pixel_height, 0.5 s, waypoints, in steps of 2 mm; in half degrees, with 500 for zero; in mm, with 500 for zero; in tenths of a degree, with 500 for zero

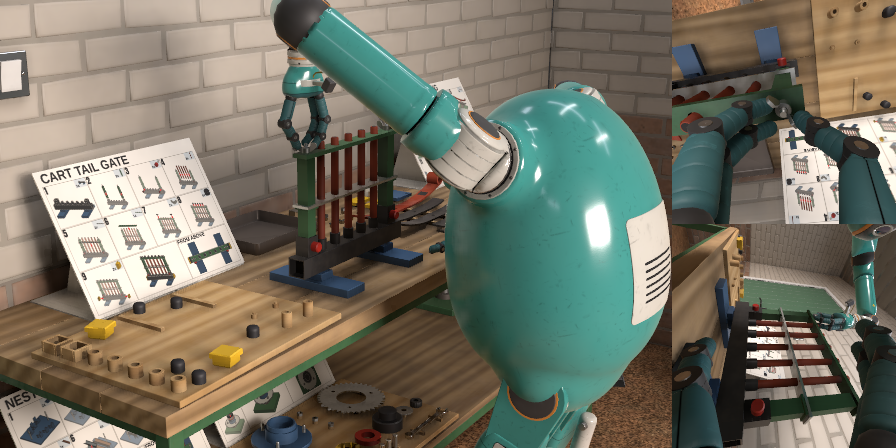R 232 561 1999, -75 -21 -62, 28 -96 -2, 126, tips 0 -75 146, 12 74 147, -12 74 147. L -65 367 1858, -1 100 1, -75 0 -67, 16, tips 0 17 146, 12 -18 147, -12 -14 146. Base. Camera 1523, 0 28 96, 100 1 0

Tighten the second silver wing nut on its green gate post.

R445216481t500500500i500500500m500500500 L303140578500508500484t500490496i500511497m500505499
